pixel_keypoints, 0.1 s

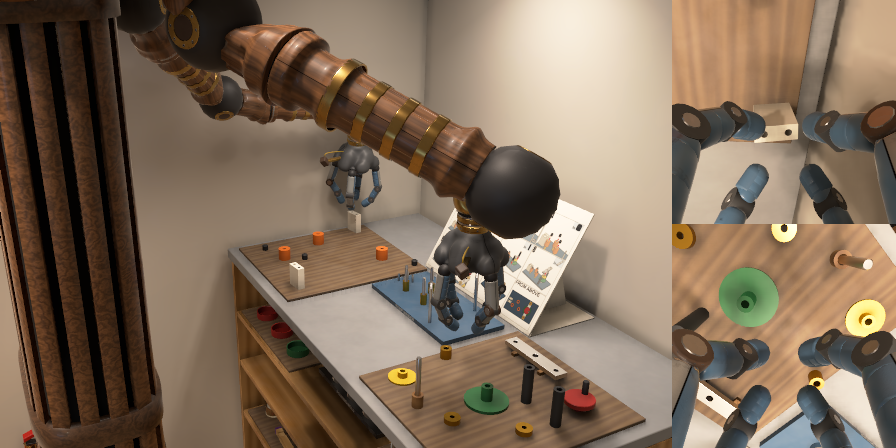R 246 175 1379, 1 93 36, -45 -32 83, 40, tips 0 -30 179, 30 0 179, 0 30 179, -30 0 179. L 52 -71 2171, -5 88 48, -98 -14 15, 48, tips 0 34 179, 34 0 179, 0 -33 179, -34 0 179. Base. Camera 826, -1 -93 -36

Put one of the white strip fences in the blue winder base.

R633551500638648502621629498t500500500i500500500m500500500r500500500 L519407499t500500500i500500500m500500500r500500500 B500500500
